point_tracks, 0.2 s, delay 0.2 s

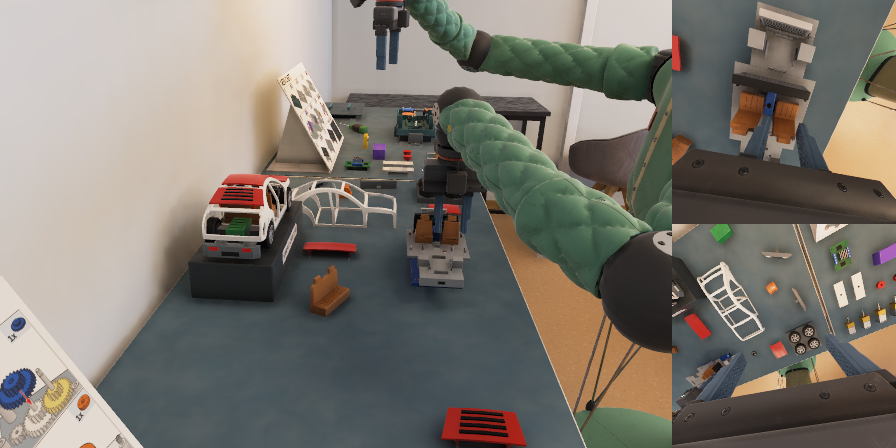R 121 -381 1334, 0 93 38, 32 -36 88, 110. L 213 3 1048, 1 92 38, 100 2 -9, 35. Camera 1336, 1 -93 -38
0: (388.4, 5.8, 1.289)
1: (379.6, 63.6, 1.277)
2: (392.7, 57.7, 1.391)
10: (454.6, 161.8, 1.003)
11: (465.6, 225.0, 1.046)
12: (435.1, 224.3, 1.051)

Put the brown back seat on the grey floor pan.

0: (388.4, 5.9, 1.289)
1: (379.5, 63.7, 1.277)
2: (392.6, 57.8, 1.391)
10: (456.2, 139.0, 0.987)
11: (467.3, 204.1, 1.030)
12: (436.4, 203.5, 1.035)
